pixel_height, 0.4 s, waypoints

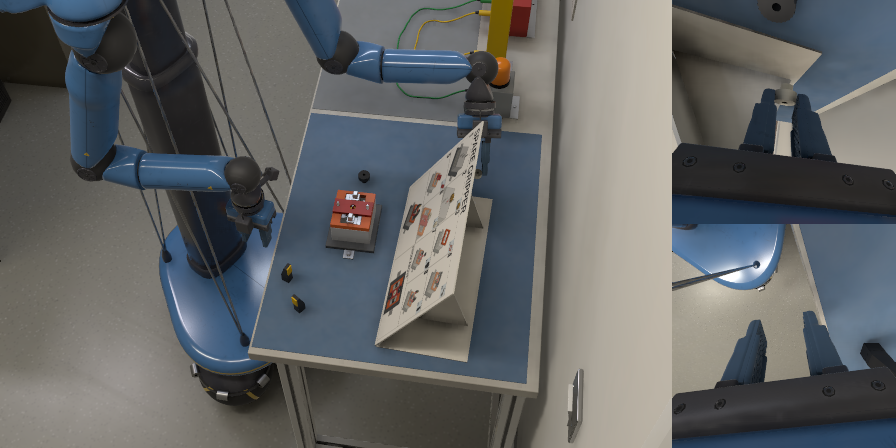R -273 1647 1125, 0 100 0, 93 0 -35, 38. L 225 1596 1253, -4 74 -67, 100 0 -6, 20. Base. Camera 1682, -5 82 57, 100 6 0

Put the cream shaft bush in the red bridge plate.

R256236035 L440147116497494500481 B500500500
